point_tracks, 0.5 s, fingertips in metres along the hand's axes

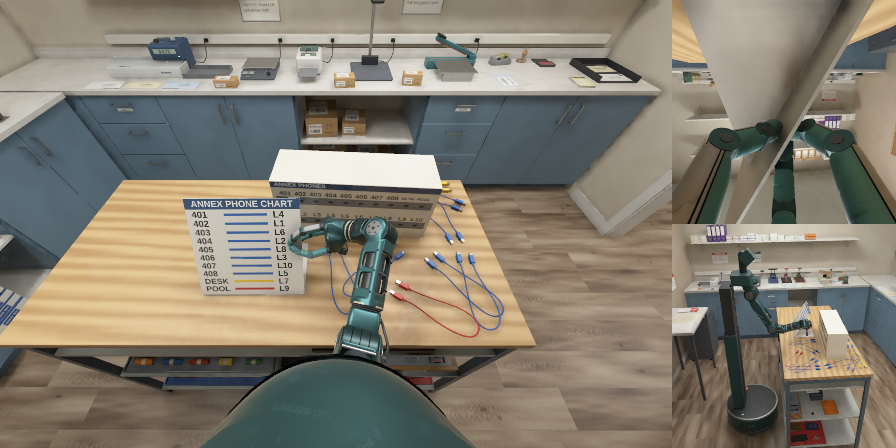R -116 55 717, -97 25 9, 0 35 -94, 0, tips 0 -10 153, 6 4 152, -6 4 151. Base. Head 0 50. Camera 731, 0 -64 -77
0: (334.9, 232.4, 0.706)
1: (293.1, 241.5, 0.726)
2: (292.0, 244.6, 0.707)
3 thumb: (0.000, -0.010, 0.153)
4 index: (0.006, 0.004, 0.152)
5 middle: (-0.006, 0.004, 0.151)
base: (0.000, 0.000, 0.000)
head: (0.000, 0.872)

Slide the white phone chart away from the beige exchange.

0: (332.9, 232.4, 0.706)
1: (291.3, 241.2, 0.729)
2: (289.8, 245.1, 0.705)
3 thumb: (0.000, 0.009, 0.142)
4 index: (-0.010, -0.008, 0.140)
5 middle: (0.010, -0.006, 0.140)
